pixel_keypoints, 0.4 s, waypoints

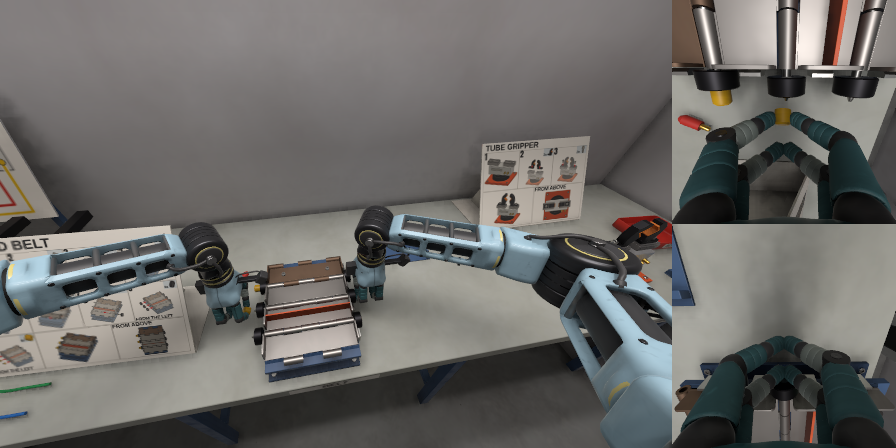R 75 174 609, 0 75 66, 16 65 -74, 0, tips 19 -5 130, 19 6 131, -19 6 130, -19 -5 131. L -233 205 569, 0 75 66, 17 65 -74, 11, tips 18 12 131, 19 -15 131, -19 -6 128, -19 6 129. Base. Camera 594, 0 -75 -66

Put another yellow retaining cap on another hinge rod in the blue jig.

R533555499527596499529606499t500507497i500488494m500488494r500512494 L386584498402634505403623491t500487494i500522490m500512494r500486493 B500500500
